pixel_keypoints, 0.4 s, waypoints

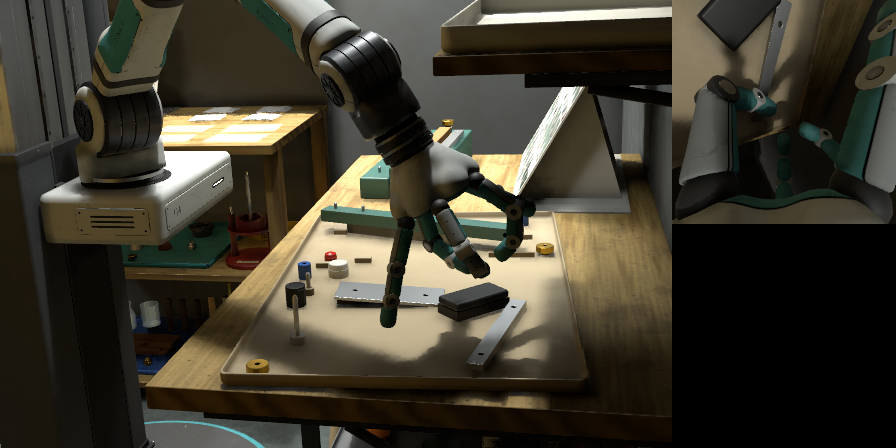R 162 49 1015, 54 84 10, 39 -14 -91, 38, tips 0 -27 133, 113 -37 129, 16 22 133, -16 22 133, -113 -37 129. Base. Camera 438, -6 -96 -29

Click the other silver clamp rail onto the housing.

R593429503650560500646582505t500504499i500501500m498497500r502497500l500499500 B500500500
